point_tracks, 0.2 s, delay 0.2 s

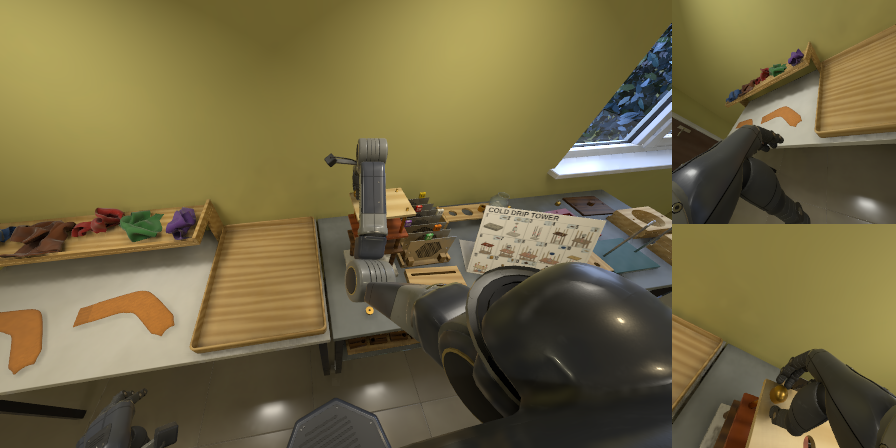R 75 -110 768, 0 70 72, 3 -72 70, 31, tips 15 23 124, 24 69 125, 6 69 125, -10 40 62, -22 39 57. L -383 402 455, -9 62 78, 67 62 -42, 96, tips 15 12 123, 21 -106 124, 4 -106 125, -13 -107 122, -28 -104 102. Base. Head -26 46. Camera 861, 0 -70 -72
0: (359.6, 159.5, 0.682)
1: (357.2, 195.7, 0.750)
2: (356.7, 186.5, 0.785)
3: (0.015, 0.023, 0.124)
4: (0.024, 0.069, 0.125)
5: (0.006, 0.069, 0.125)
6: (-0.010, 0.040, 0.062)
7: (-0.022, 0.039, 0.057)
10: (104.1, 426.0, 0.362)
11: (156.0, 450.7, 0.431)
12: (137.9, 394.3, 0.479)
13: (0.015, 0.012, 0.123)
14: (0.021, -0.106, 0.124)
15: (0.004, -0.106, 0.125)
16: (-0.013, -0.107, 0.122)
17: (-0.028, -0.104, 0.102)
base: (0.000, 0.000, 0.000)
head: (-0.450, 0.798)

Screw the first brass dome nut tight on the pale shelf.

0: (359.6, 159.3, 0.683)
1: (362.5, 194.1, 0.756)
2: (351.2, 187.6, 0.781)
5: (0.006, 0.070, 0.125)
6: (-0.010, 0.040, 0.065)
7: (-0.022, 0.039, 0.059)
10: (104.3, 426.0, 0.362)
11: (156.1, 450.7, 0.431)
12: (137.9, 394.3, 0.479)
